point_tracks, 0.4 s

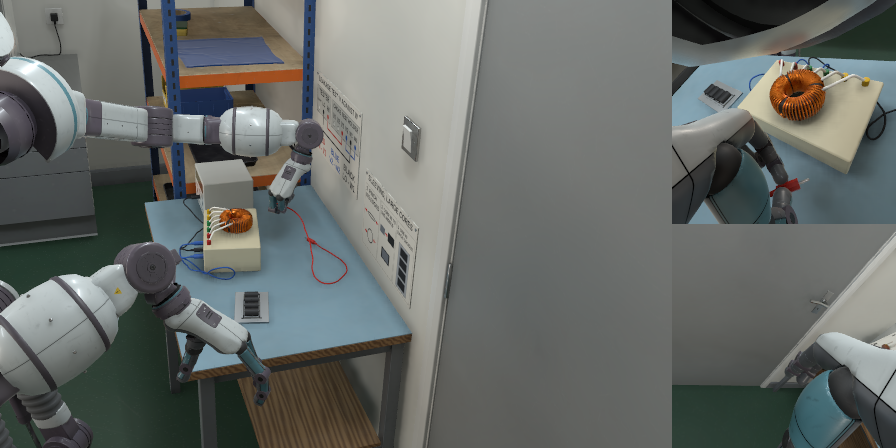R -195 271 1300, -4 88 48, 97 15 -19, 119, tips 21 -14 152, 30 130 154, 6 130 154. L -162 -47 2288, -6 67 74, 45 -65 62, 0, tips 24 -42 133, 28 -67 136, 8 -56 79. Base. Camera 1974, 4 -88 -48
0: (219.0, 324.1, 1.242)
1: (183.8, 373.0, 1.314)
2: (259.8, 388.5, 1.287)
3: (0.021, -0.014, 0.152)
4: (0.030, 0.130, 0.154)
5: (0.006, 0.130, 0.154)
10: (281.8, 179.5, 2.199)
11: (283.2, 205.5, 2.294)
12: (279.9, 209.7, 2.282)
13: (0.024, -0.042, 0.133)
14: (0.028, -0.067, 0.136)
15: (0.008, -0.056, 0.079)
base: (0.000, 0.000, 0.000)

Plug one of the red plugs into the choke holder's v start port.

0: (219.0, 324.3, 1.242)
1: (183.7, 373.1, 1.314)
2: (259.6, 388.8, 1.287)
3: (0.021, -0.013, 0.152)
5: (0.006, 0.130, 0.155)
10: (281.9, 179.9, 2.198)
11: (283.1, 205.7, 2.294)
12: (279.8, 209.9, 2.282)
13: (0.025, -0.050, 0.130)
14: (0.030, -0.058, 0.130)
15: (0.008, -0.056, 0.078)
